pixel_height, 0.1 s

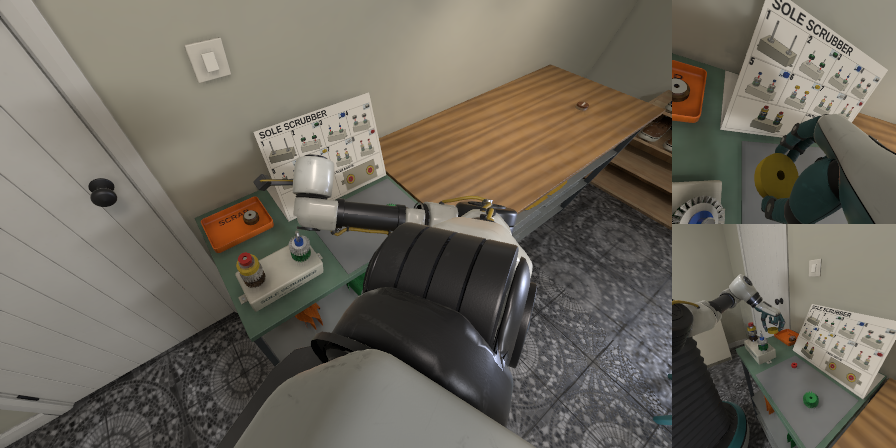R -63 552 486, 0 100 -1, -6 0 100, 45, tips 15 16 125, 24 76 126, 6 76 126, -10 41 57, -22 42 51. Base. Head -57 52. Camera 750, 0 79 61, 100 0 0

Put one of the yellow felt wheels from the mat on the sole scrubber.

R299213210501492500485t501512499i500495499m500494499r500500500l500501499 B500500500 E501500
